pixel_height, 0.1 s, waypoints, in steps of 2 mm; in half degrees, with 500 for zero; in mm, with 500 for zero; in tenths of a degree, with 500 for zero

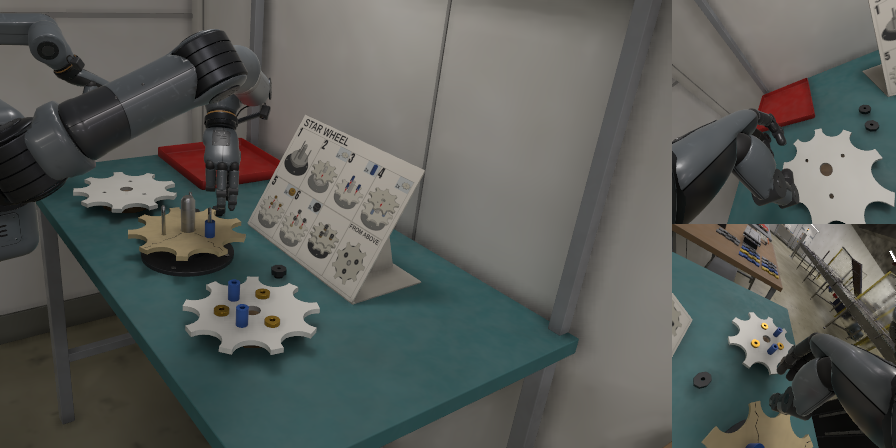R -170 502 1198, 0 100 -1, 13 -1 -99, 30, tips 17 24 124, 26 70 125, 6 70 124, -13 40 67. L -518 471 1533, 12 99 -7, -52 1 -85, 21, tips 17 -20 108, 26 -72 109, 6 -44 75, -13 -41 67. Base. Camera 1539, 4 41 91, 100 -9 0

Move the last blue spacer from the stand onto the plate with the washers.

R214192513500505500499t500500500i500500500m500500500r500501500 L103121534500500500501t500500500i500500500m500500499r500500500
